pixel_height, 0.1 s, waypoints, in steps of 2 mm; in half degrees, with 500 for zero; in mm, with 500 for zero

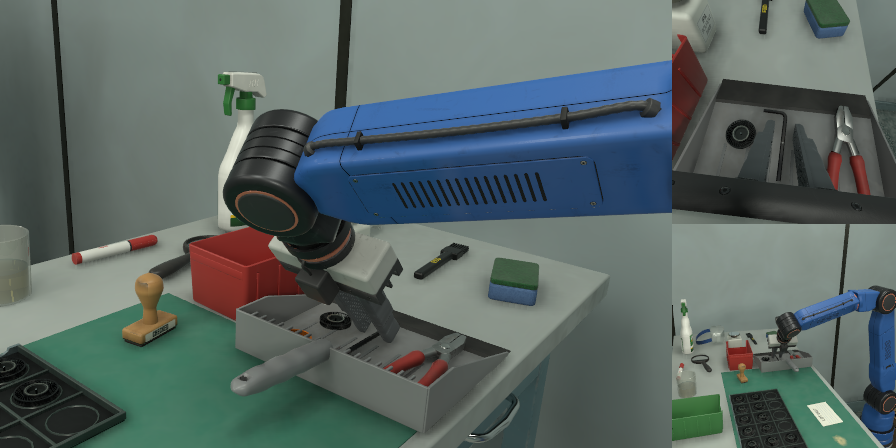R 67 346 702, 39 77 51, 78 1 -62, 26. Camera 1228, 2 30 95, 100 -6 0

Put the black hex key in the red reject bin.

R376324441500500500474
